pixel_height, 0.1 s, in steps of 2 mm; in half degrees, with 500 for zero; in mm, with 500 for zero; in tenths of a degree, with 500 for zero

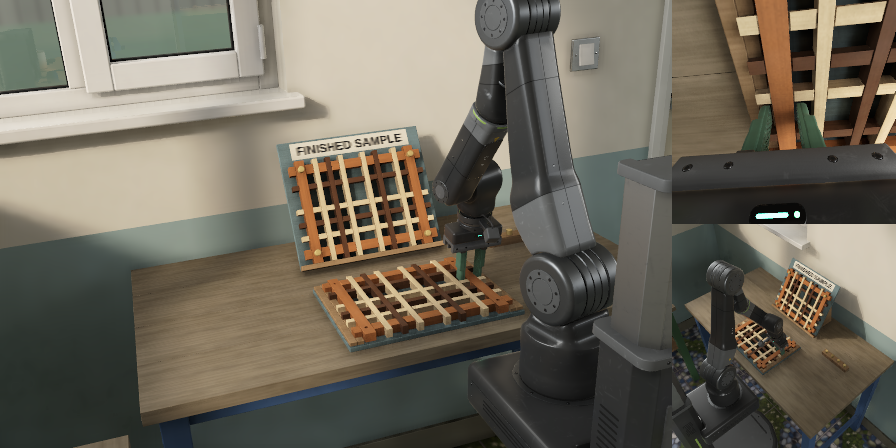R 247 648 1324, -4 99 14, -96 0 -29, 28. Base. Camera 1481, -2 36 93, 100 6 0

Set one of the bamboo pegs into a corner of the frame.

R468270419500500500500 B500500500
